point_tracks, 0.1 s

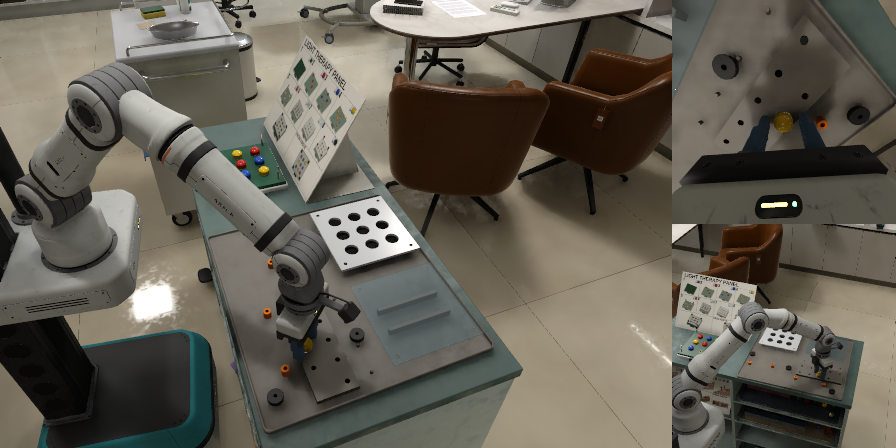R -56 218 884, -1 74 67, -39 61 -69, 42. Base. Camera 781, 1 -75 -66
0: (302.1, 300.3, 0.804)
1: (311.4, 329.1, 0.905)
2: (296.6, 355.6, 0.863)
base: (0.000, 0.000, 0.000)

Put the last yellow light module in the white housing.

0: (302.1, 300.3, 0.804)
1: (306.8, 337.4, 0.892)
2: (301.6, 346.8, 0.876)
